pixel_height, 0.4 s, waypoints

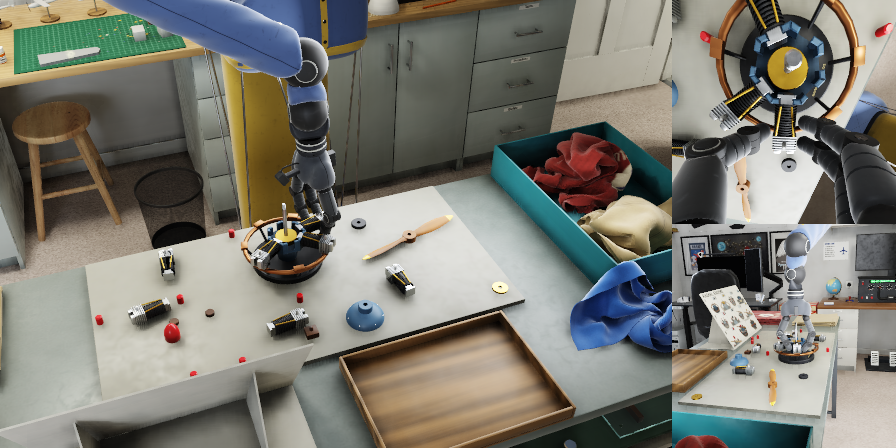R -50 923 1186, 4 100 3, -53 0 85, 35, tips 0 -29 177, 15 28 179, -15 29 179. Base. Camera 1014, -1 62 78, 100 1 0

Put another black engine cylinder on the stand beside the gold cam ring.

R320197147500494500505t500497500i500504500m500503500 B500500500
